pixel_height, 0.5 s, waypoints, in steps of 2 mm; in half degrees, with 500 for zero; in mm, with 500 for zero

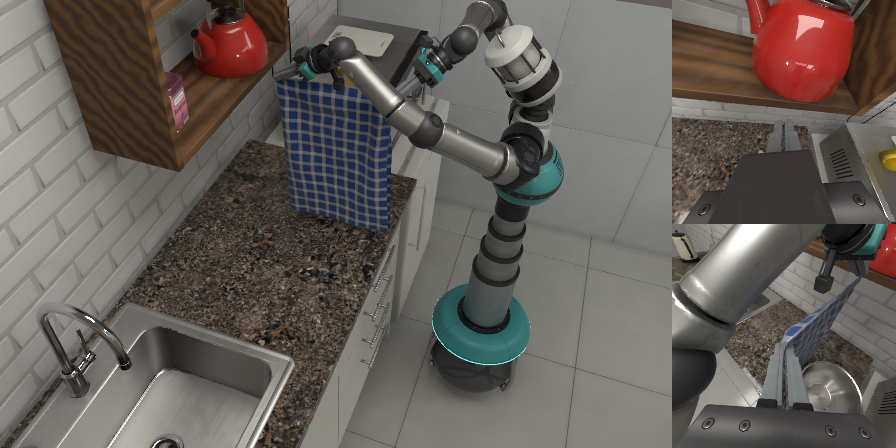R 139 871 1338, -77 57 -29, -35 -1 93, 3. L -145 848 1425, -70 54 46, 34 -30 89, 2. Camera 2241, 0 70 72, 100 0 0

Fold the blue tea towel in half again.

R390100685500500500497 L278074696500500500502
